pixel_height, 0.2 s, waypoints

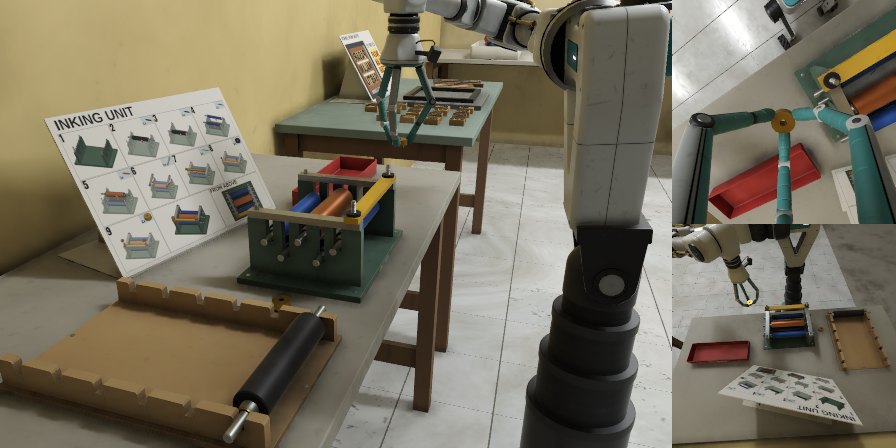R 126 269 1140, 0 100 0, -99 0 -14, 22, tips 0 -18 199, 15 8 199, -14 9 199. Camera 457, 0 37 93, 100 0 0

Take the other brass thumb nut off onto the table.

R401140180501522500485t500519494i477485490m523484490
